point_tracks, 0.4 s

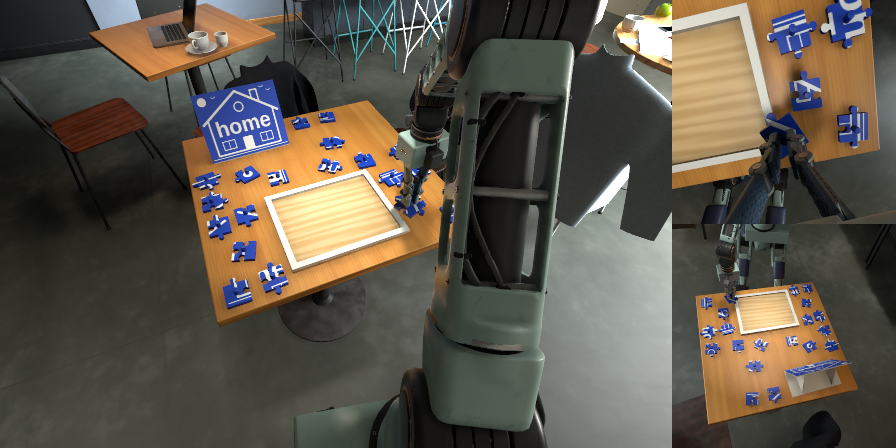R 184 -67 818, 0 65 76, 90 -33 29, 11. Base. Camera 663, 0 -65 -76
0: (418.8, 157.0, 0.727)
1: (404.3, 198.0, 0.813)
2: (414.7, 194.1, 0.822)
base: (0.000, 0.000, 0.000)

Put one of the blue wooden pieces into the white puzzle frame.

0: (371.4, 146.4, 0.752)
1: (365.7, 187.8, 0.837)
2: (369.6, 183.3, 0.848)
